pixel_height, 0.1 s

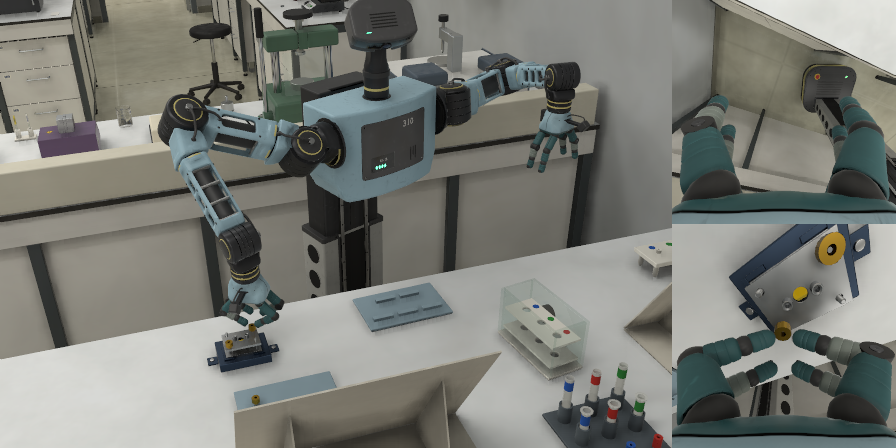R -213 936 1276, 3 99 13, -97 0 23, 14, tips 19 -15 109, 19 15 109, -19 15 109, -19 -15 109. L 535 777 1733, 0 100 0, -81 0 -59, 112, tips 19 66 131, 19 -66 131, -19 -66 131, -19 66 131. Base. Camera 988, -2 48 88, 100 4 0

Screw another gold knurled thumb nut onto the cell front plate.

R248322052501425500501t500499500i500500500m500499500r500500500 L552158211 B500500500
